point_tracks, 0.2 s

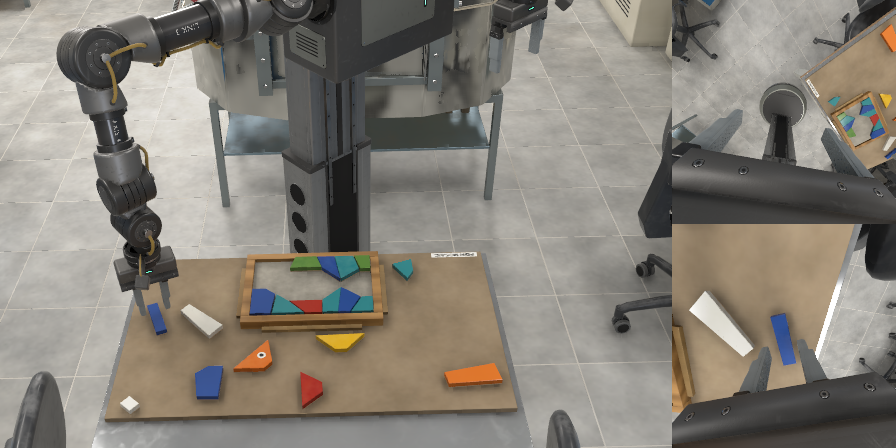R -362 161 1632, 3 79 61, -92 26 -29, 37. L 354 -331 1620, 2 79 61, -75 42 -51, 110. Base. Camera 1172, -2 -79 -61
0: (143.1, 257.8, 1.558)
1: (167.4, 299.9, 1.640)
2: (139.0, 308.1, 1.623)
10: (520.9, -3.0, 1.547)
11: (492.6, 65.8, 1.587)
12: (534.6, 45.2, 1.654)
base: (0.000, 0.000, 0.000)

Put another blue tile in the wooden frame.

0: (143.2, 257.9, 1.559)
1: (167.2, 300.2, 1.640)
2: (138.8, 308.2, 1.623)
10: (521.2, -3.1, 1.547)
11: (492.8, 65.7, 1.587)
12: (534.8, 45.1, 1.654)
